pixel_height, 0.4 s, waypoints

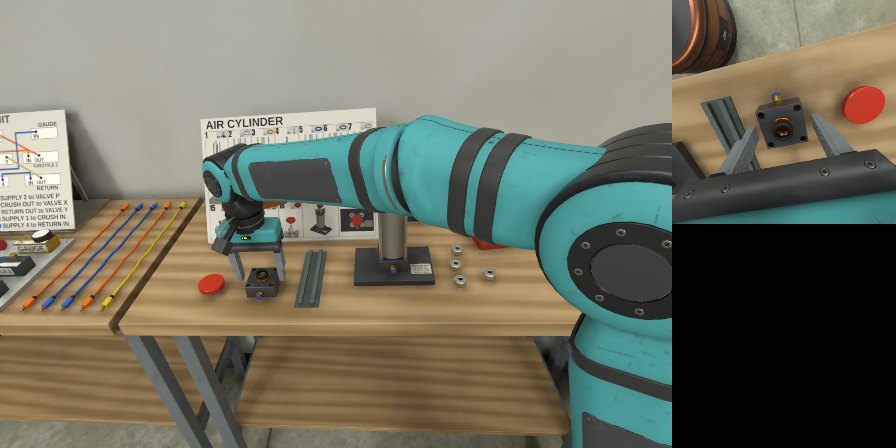R -195 496 583, 0 100 0, -100 0 8, 74. Base. Camera 539, -5 56 83, 100 9 0

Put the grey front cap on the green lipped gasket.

R262279025500500500500 B500500500
